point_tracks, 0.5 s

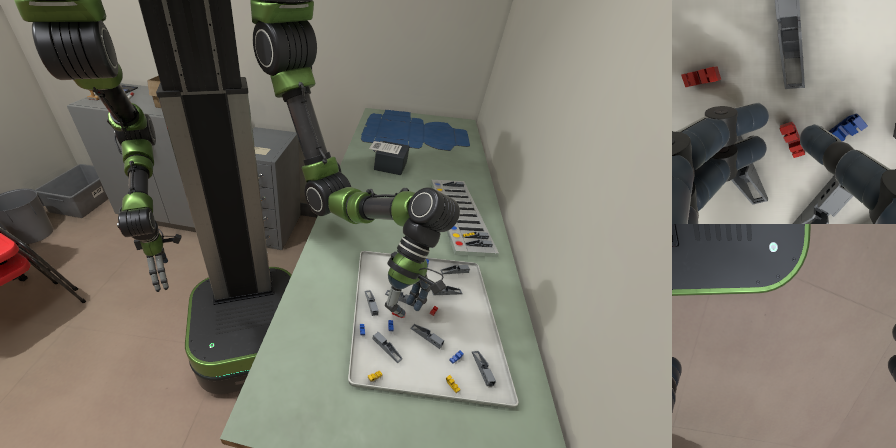R -559 155 1108, 3 86 51, 34 47 -82, 126, tips 0 -75 146, 12 74 147, -12 74 147. L 159 184 763, 12 81 58, -80 42 -42, 20, tips 0 19 145, 12 -18 147, -12 -18 147. Base. Camera 1476, 3 -79 -62
0: (150.7, 239.9, 1.047)
1: (163.7, 258.5, 1.167)
2: (160.3, 284.8, 1.048)
3: (0.000, -0.075, 0.146)
4: (0.012, 0.074, 0.147)
5: (-0.012, 0.074, 0.147)
10: (406.7, 266.0, 0.693)
11: (400.2, 310.3, 0.754)
12: (412.9, 300.8, 0.771)
13: (0.000, 0.019, 0.145)
14: (0.012, -0.018, 0.147)
15: (-0.012, -0.018, 0.147)
base: (0.000, 0.000, 0.000)

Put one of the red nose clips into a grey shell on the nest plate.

0: (150.8, 239.8, 1.047)
1: (163.7, 258.5, 1.168)
2: (160.4, 284.7, 1.048)
10: (406.1, 268.6, 0.697)
11: (400.4, 311.8, 0.759)
12: (411.5, 303.7, 0.774)
13: (0.000, 0.016, 0.145)
14: (0.012, -0.015, 0.146)
15: (-0.012, -0.015, 0.146)
